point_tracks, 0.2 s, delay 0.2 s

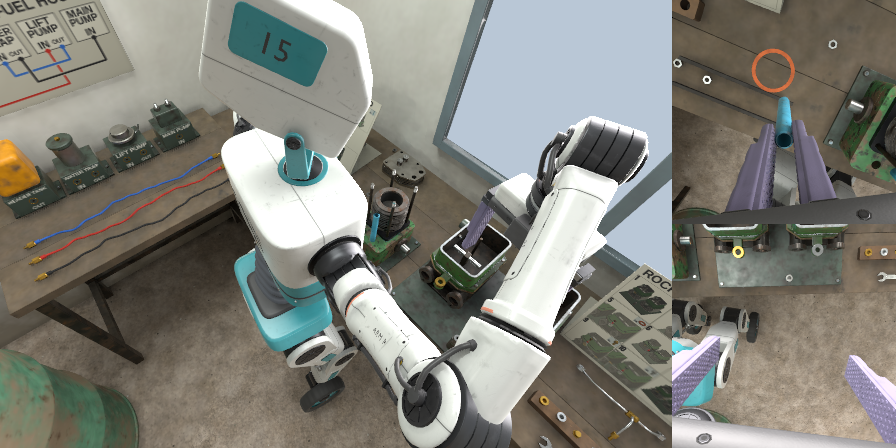R 267 79 561, 0 59 81, 49 71 -51, 128. L -5 -245 1104, -1 57 82, 94 28 -18, 17. Base. Camera 1036, 1 -58 -81
0: (533.5, 229.5, 0.464)
1: (467.6, 238.3, 0.599)
2: (534.4, 309.3, 0.524)
10: (333.7, 115.5, 1.005)
11: (339.0, 147.9, 1.100)
12: (328.0, 145.1, 1.107)
base: (0.000, 0.000, 0.000)

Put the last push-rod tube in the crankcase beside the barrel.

0: (533.5, 229.7, 0.464)
1: (467.5, 238.3, 0.599)
2: (534.3, 309.4, 0.524)
10: (348.9, 134.7, 0.946)
11: (350.3, 167.0, 1.041)
12: (344.2, 165.2, 1.045)
